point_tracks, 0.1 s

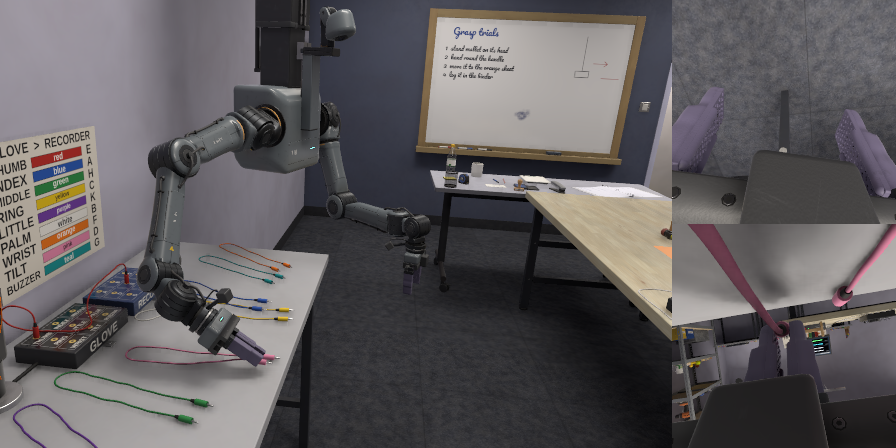R -171 284 1108, 81 58 8, 10 -28 96, 11. L 257 208 1753, -5 96 29, -41 24 -88, 94. Base. Camera 1436, 5 -96 -29
0: (209.5, 323.3, 1.098)
1: (253.9, 358.7, 1.093)
2: (257.4, 351.3, 1.122)
10: (413.9, 250.8, 1.718)
11: (405.9, 290.0, 1.703)
12: (415.1, 278.3, 1.803)
base: (0.000, 0.000, 0.000)

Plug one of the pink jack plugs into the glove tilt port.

0: (203.3, 300.7, 1.086)
1: (243.9, 340.6, 1.092)
2: (246.3, 335.9, 1.111)
10: (413.9, 250.8, 1.718)
11: (405.9, 290.0, 1.702)
12: (415.1, 278.3, 1.803)
